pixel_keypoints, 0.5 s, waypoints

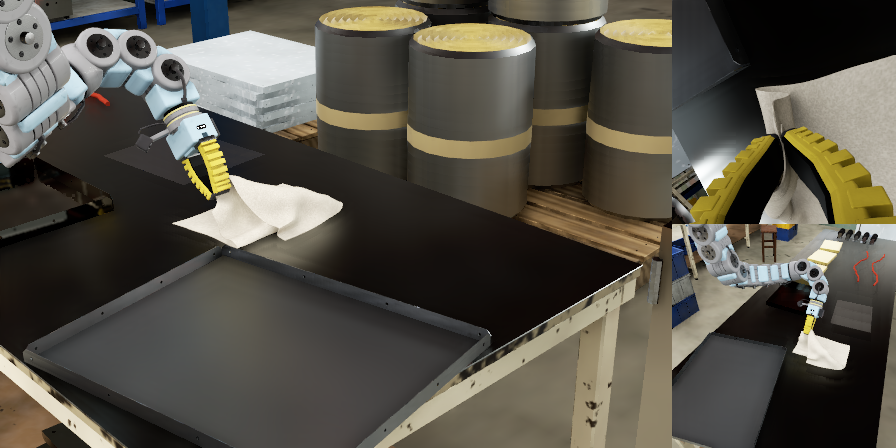R -201 -53 1742, 45 89 -10, -52 35 78, 0. Camera 729, -2 -91 -41

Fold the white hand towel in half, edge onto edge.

R337390522370473519367478516
